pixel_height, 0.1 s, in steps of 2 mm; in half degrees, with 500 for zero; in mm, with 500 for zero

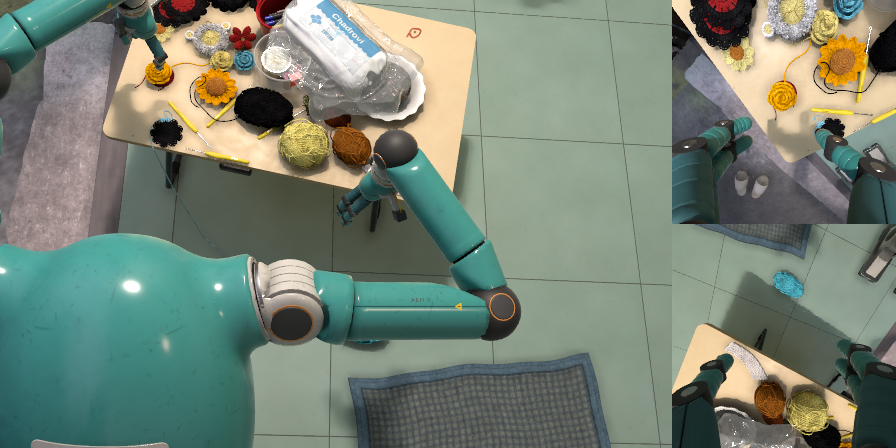R 205 1385 551, 0 100 0, -91 0 -40, 114, tips 0 -66 147, 12 66 148, -12 66 148. L -257 1392 869, 0 100 0, 71 0 -71, 69, tips 0 44 146, 12 -42 147, -12 -43 147. Camera 1877, 9 94 34, 100 -9 0

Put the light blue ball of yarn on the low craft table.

R374222221500484500505t500496499i500502499m500502499 L143049242500500500501t500500500i500500500m500500500
